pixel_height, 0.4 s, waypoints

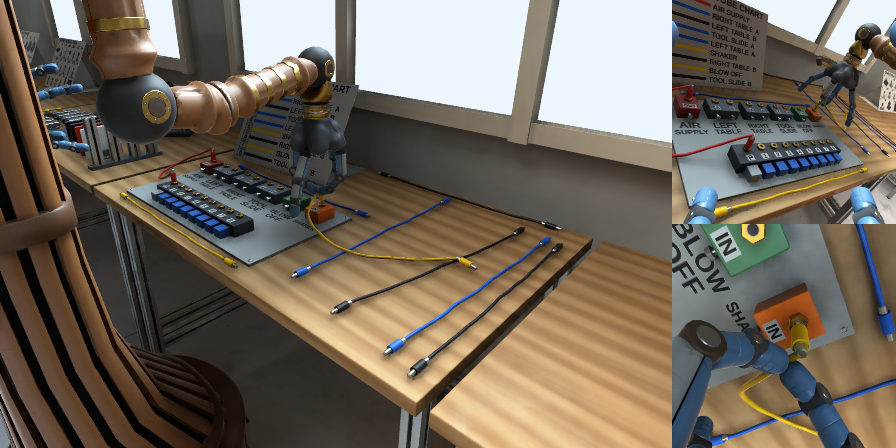R -43 423 1034, 0 100 0, 91 0 -41, 0, tips 0 -9 166, 115 0 177, 0 9 166, -116 0 177. L -664 261 1172, 98 -2 19, 5 -95 -32, 195, tips 0 110 179, 110 0 179, 0 -109 179, -109 0 179. Camera 505, 0 44 90, 100 0 0

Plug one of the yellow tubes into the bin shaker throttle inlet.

R318194075500500500501t500514488i500500500m500480483r499500500 L066110244500499500500t500501500i500500501m500500500r499500500
